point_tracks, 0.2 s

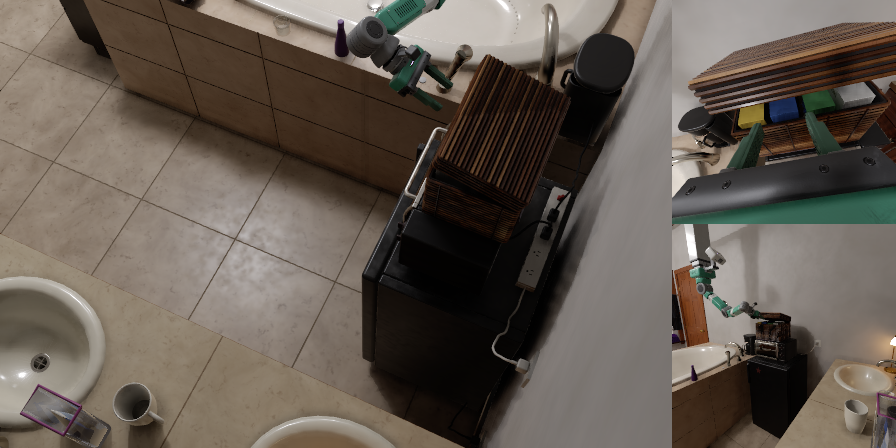R 248 -303 1713, 80 54 26, -42 82 -39, 59. Base. Camera 1845, -3 -45 -89
0: (401.0, 63.4, 1.682)
1: (446.8, 81.5, 1.728)
2: (434.6, 106.5, 1.697)
base: (0.000, 0.000, 0.000)

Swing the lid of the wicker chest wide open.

0: (401.1, 63.6, 1.682)
1: (446.9, 81.8, 1.728)
2: (434.5, 106.8, 1.698)
